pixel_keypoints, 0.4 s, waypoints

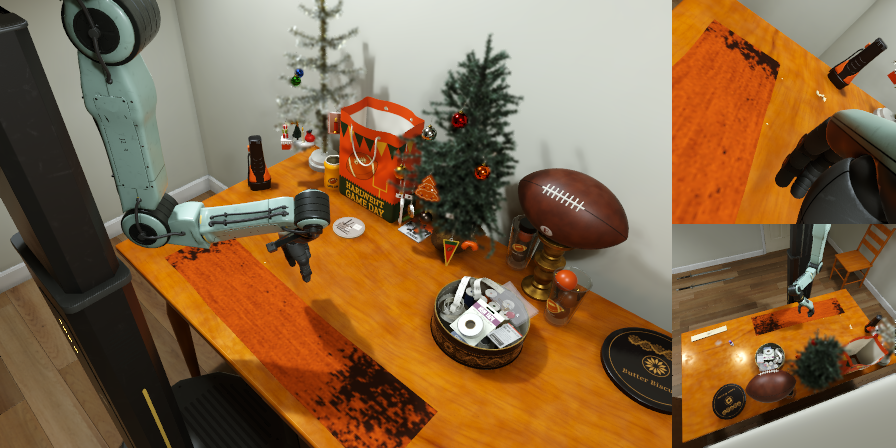R -88 106 1215, 13 81 58, -44 -48 76, 53, tips 19 20 148, 27 92 150, 5 92 150, -16 93 146. Camera 1759, 0 -77 -64

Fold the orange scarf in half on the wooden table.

R430567494449636491431612491t500497500i500504500m500503500r500504500
